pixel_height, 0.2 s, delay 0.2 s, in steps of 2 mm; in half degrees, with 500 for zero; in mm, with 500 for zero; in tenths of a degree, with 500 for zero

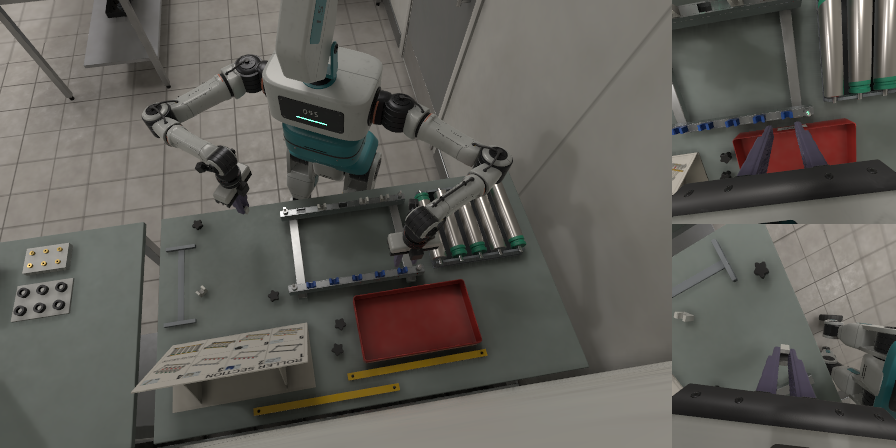R -311 1135 609, -1 100 0, 42 1 91, 15. L 195 1107 414, 0 100 0, 99 0 16, 40. Base. Camera 2127, -1 90 43, 100 1 0

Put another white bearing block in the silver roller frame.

R276200496500459499485 L404260510 B500500500
